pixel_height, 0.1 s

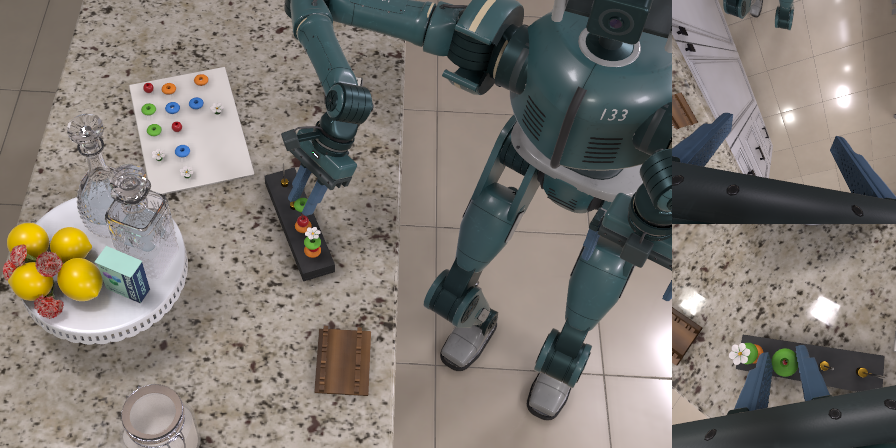R -54 1408 1012, -38 87 -32, -65 0 76, 28. L 410 1173 726, 0 100 0, 84 0 -54, 110. Base. Camera 1526, 0 83 56, 100 0 0

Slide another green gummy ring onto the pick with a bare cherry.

R301203113500500500490 L628269353 B500500500
